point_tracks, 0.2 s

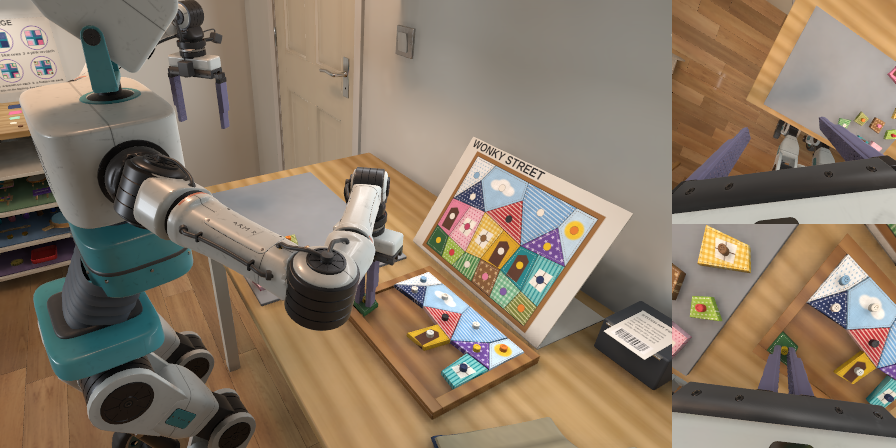R 60 152 964, 0 86 51, 87 26 -43, 13. L -355 -279 1246, 0 85 52, 91 21 -34, 128. Base. Camera 1451, 0 -86 -52
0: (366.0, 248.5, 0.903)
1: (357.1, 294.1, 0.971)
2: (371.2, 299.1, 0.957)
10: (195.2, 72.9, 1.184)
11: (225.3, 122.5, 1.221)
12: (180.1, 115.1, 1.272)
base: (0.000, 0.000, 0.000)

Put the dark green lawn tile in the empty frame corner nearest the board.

0: (365.5, 249.3, 0.904)
1: (359.2, 295.7, 0.970)
2: (367.9, 298.9, 0.961)
10: (195.2, 72.9, 1.184)
11: (225.3, 122.5, 1.221)
12: (180.1, 115.2, 1.272)
